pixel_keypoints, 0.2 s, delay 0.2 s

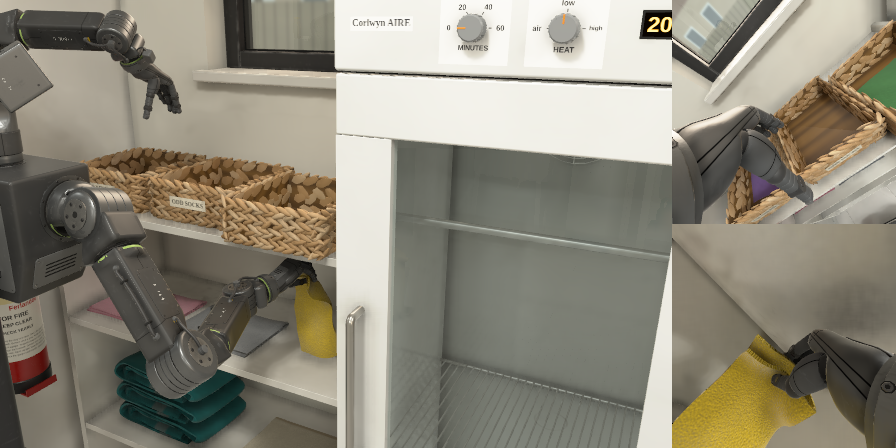R -71 129 1511, 62 31 72, 38 -92 7, 2, tips 14 33 103, 17 49 106, 3 47 106, -11 42 103, -23 43 92. L -395 -255 1441, 0 95 32, -48 28 -83, 81, tips 13 10 103, 18 -89 104, 3 -90 105, -11 -90 102, -24 -88 86. Camera 1685, -1 -95 -32

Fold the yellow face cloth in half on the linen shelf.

R435559501469583501470574500t501514494i499489496m501496498r500500500l500500500 L322251500
